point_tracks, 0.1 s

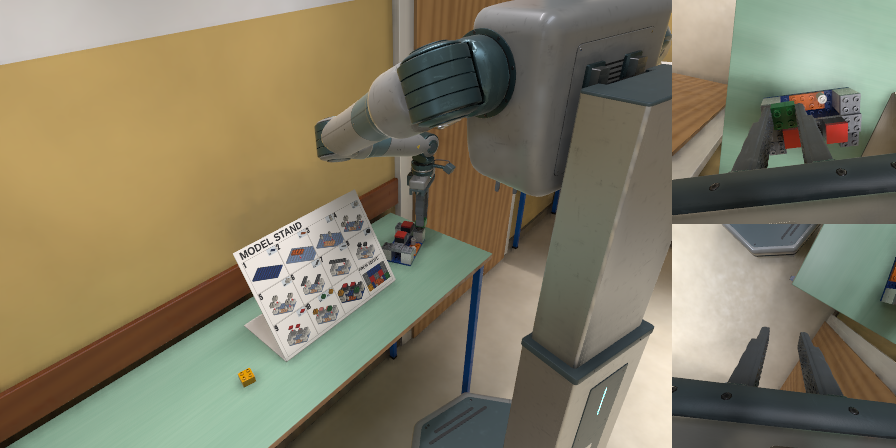R 520 -111 1346, 8 85 52, -89 -17 41, 39. L 277 -15 1427, 8 86 51, -42 49 -76, 30. Base. Camera 853, -8 -85 -52
0: (510.1, 149.9, 1.283)
1: (515.7, 188.1, 1.333)
2: (495.1, 185.5, 1.358)
10: (421.4, 185.0, 1.366)
11: (418.5, 222.2, 1.408)
12: (422.7, 214.6, 1.446)
base: (0.000, 0.000, 0.000)

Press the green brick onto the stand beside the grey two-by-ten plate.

0: (510.2, 149.9, 1.283)
1: (515.6, 188.1, 1.333)
2: (495.3, 185.5, 1.358)
10: (419.9, 187.5, 1.393)
11: (417.5, 223.0, 1.441)
12: (421.1, 217.0, 1.471)
